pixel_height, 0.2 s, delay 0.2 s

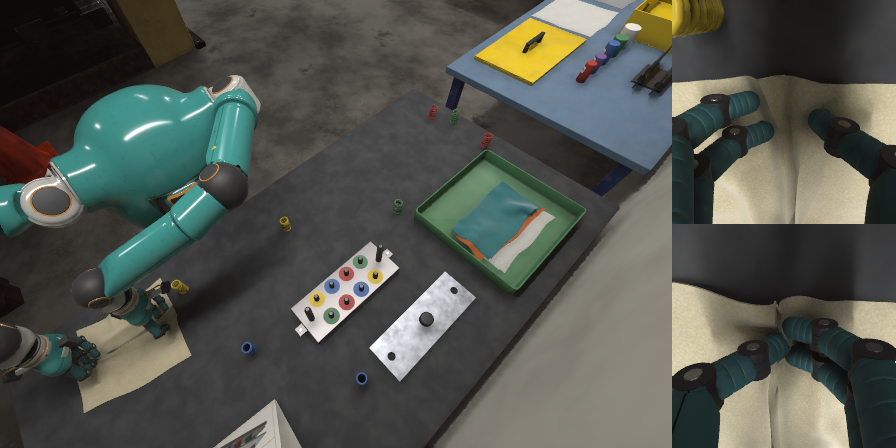R -625 762 97, -1 100 1, -61 -2 79, 0, tips 0 -5 142, 12 7 144, -12 8 145. L -479 761 196, -1 100 2, 52 2 -85, 28, tips 0 26 144, 12 -25 145, -12 -14 145. Base. Camera 777, -5 86 52, 100 5 0

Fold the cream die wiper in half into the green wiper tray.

R091360013500500500500t500520488i500483492m500482491 L162317012501500500472t500483496i500515498m500513497 B500500500
